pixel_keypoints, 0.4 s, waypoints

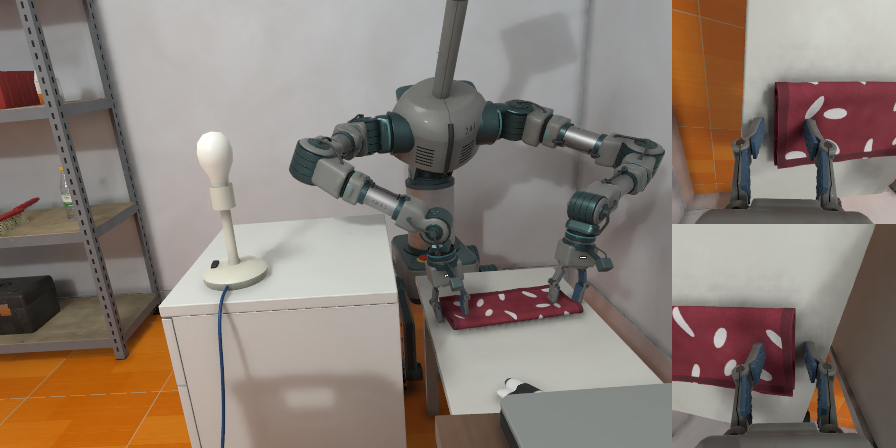R 268 204 1093, 23 92 32, -97 26 -3, 50. L 541 171 1113, -8 95 30, -99 -4 -13, 50. Base. Camera 1031, -9 -94 -32

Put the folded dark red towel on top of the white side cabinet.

R609563502627627502607636502 L735540502714610503733611501 B500500500
